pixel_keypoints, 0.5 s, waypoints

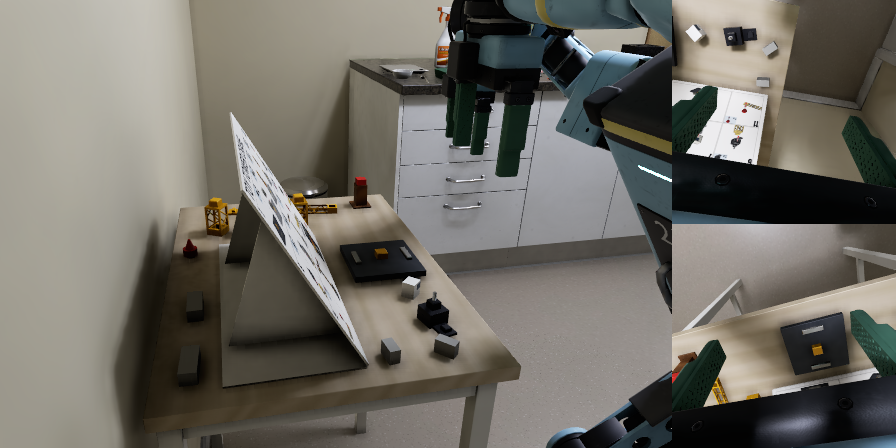R 231 -154 934, -1 92 40, 16 40 -90, 110. L 164 -84 576, -1 92 40, 16 40 -90, 110. Base. Camera 456, 1 -92 -40

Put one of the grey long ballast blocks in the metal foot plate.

L619224462650418496591379456
